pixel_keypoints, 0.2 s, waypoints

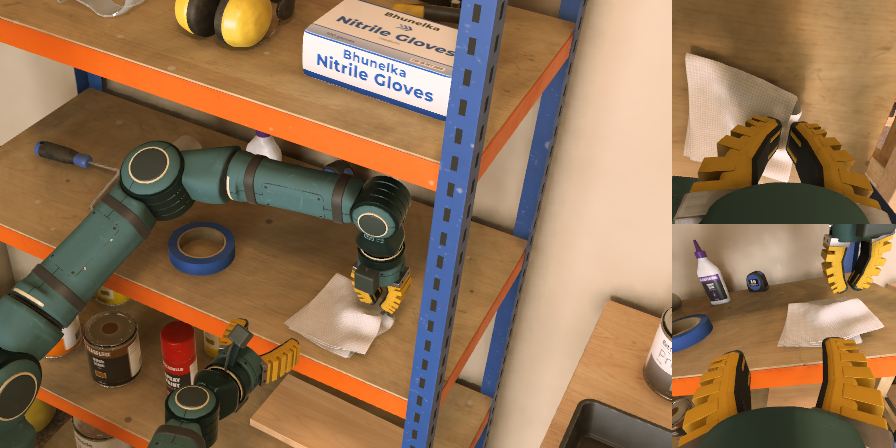R -103 172 1390, 44 -43 79, 89 31 -33, 62. L 69 112 1452, 3 69 72, 87 33 -36, 8. Camera 2006, 4 -78 -63

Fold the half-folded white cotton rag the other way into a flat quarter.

R387740500407658499453685500 L543544504550626504536618503
